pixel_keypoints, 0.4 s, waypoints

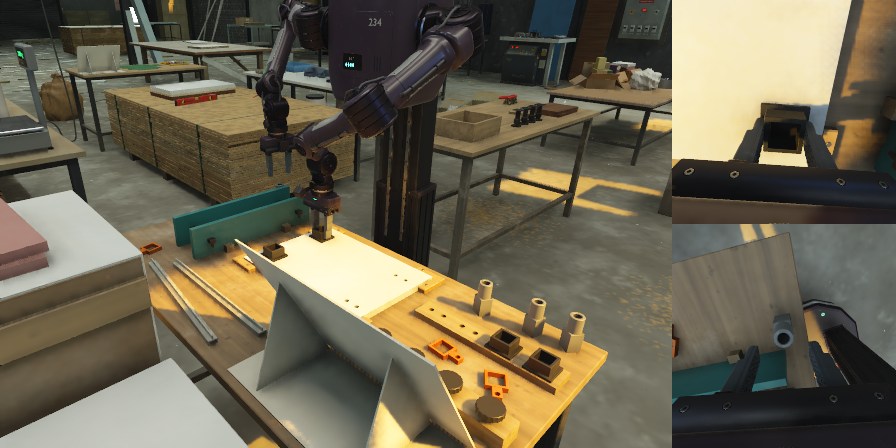R -191 -179 1581, 0 91 41, 82 -23 52, 56. L -42 21 1359, -2 91 41, -67 -32 67, 41. Base. Camera 625, 1 -91 -42

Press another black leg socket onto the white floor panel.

R441368500433423500453417500 L485451499475501505495516493 B500500500
